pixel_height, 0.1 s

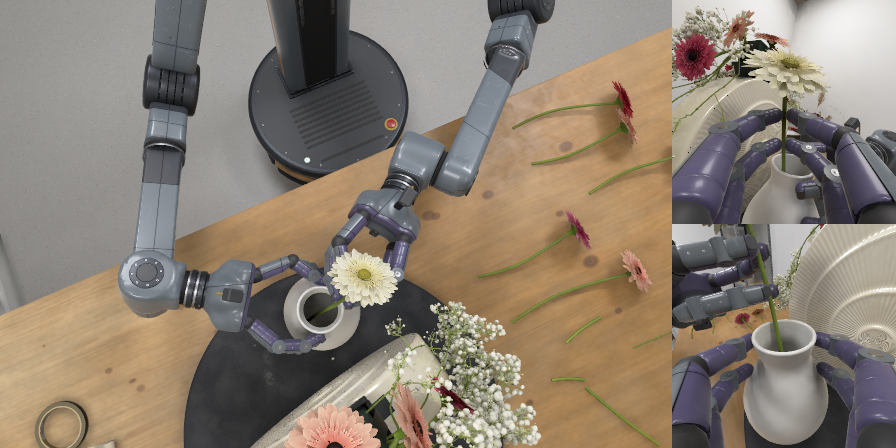R -30 798 20, 96 25 -15, -15 0 -99, 66, tips 22 -42 176, 22 43 176, -22 53 176, -22 -52 176. L 21 707 43, -44 -27 -86, -86 -15 49, 3, tips 22 11 177, 22 -11 177, -22 -11 177, -22 11 177. Camera 1000, 0 98 20, 100 0 0

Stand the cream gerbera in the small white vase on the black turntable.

R316308202500500500485t500510498i500486498m500484499r500517499 L348290293500500500505t500504499i500497499m500496499r500503499
